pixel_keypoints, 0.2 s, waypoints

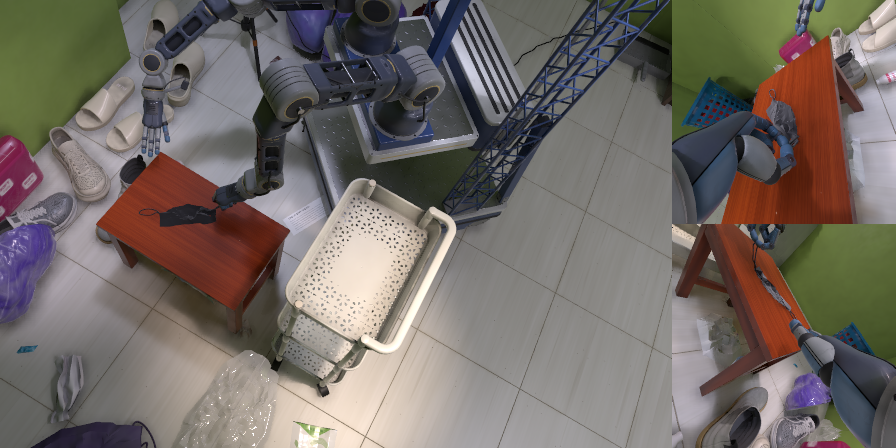R -527 -264 1656, -16 53 83, 0 84 -54, 24, tips 47 87 62, 22 120 82, 4 127 88, -14 121 82. L -306 -57 1577, -16 41 90, 97 -9 21, 0, tips 15 -39 90, 16 -50 91, 6 -37 54, -8 -35 48. Camera 1842, 16 -40 -90

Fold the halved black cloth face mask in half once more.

R317322500323354501319374499t500500500i500500500m500502497r500500500 L386435489391464490384465490t500497498i500503499m500500500r500501501
